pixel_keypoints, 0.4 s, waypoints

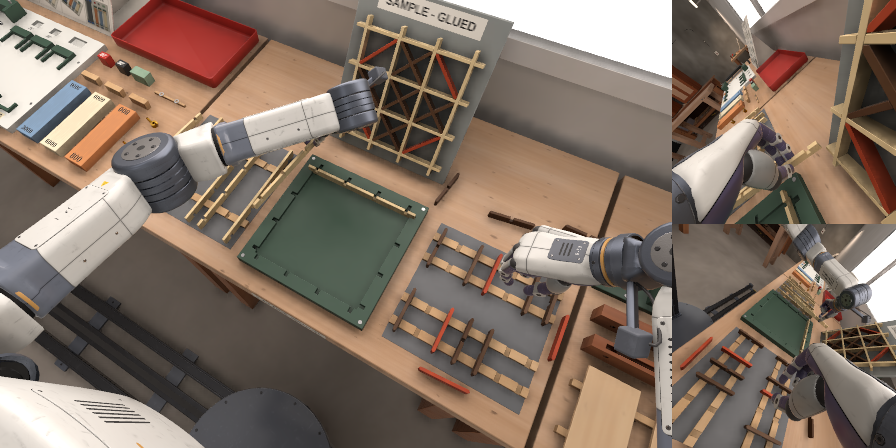R 279 92 612, 5 45 89, -86 -44 27, 7, tips 15 31 124, 16 62 125, 6 44 74, -10 40 66, -21 39 59. L -47 -180 851, 0 40 92, 78 57 -25, 0, tips 15 -39 124, 24 -55 125, 5 -54 126, -9 -40 61, -20 -38 55. Camera 740, -5 -45 -89

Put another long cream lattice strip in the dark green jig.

R715543500691596499672581501t500500501i500500500m500500500r500500500l500500500 L492347436494405447492397447t503478491i498509496m500512494r500500500l501500500
